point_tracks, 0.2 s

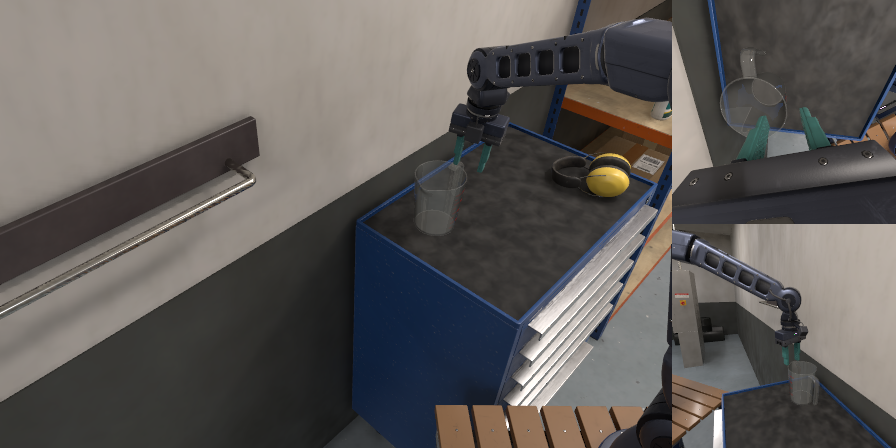R 294 -137 1238, -5 74 67, 89 34 -31, 44. Camera 899, -1 -76 -65
0: (480.4, 113.7, 1.157)
1: (454.5, 156.7, 1.248)
2: (482.4, 165.5, 1.228)

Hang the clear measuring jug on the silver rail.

0: (479.9, 116.4, 1.161)
1: (454.1, 159.1, 1.252)
2: (481.9, 167.9, 1.232)
